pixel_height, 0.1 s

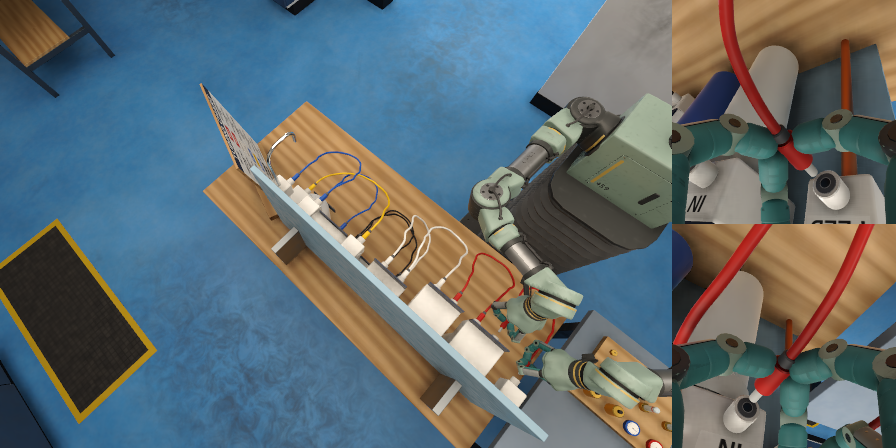R 421 997 44, -7 98 -17, 74 -6 -67, 8, tips 0 -14 133, 8 8 132, -4 10 131. L 452 996 -57, -34 94 10, 66 31 -68, 8, tips 0 14 133, 9 -8 132, -3 -10 131. Base. Camera 1301, -5 94 33, 100 5 0

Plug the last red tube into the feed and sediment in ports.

R505323304500500500492t500512493i490491491m506489492 L523362306500500500492t500488493i489509491m506511492 B500500500
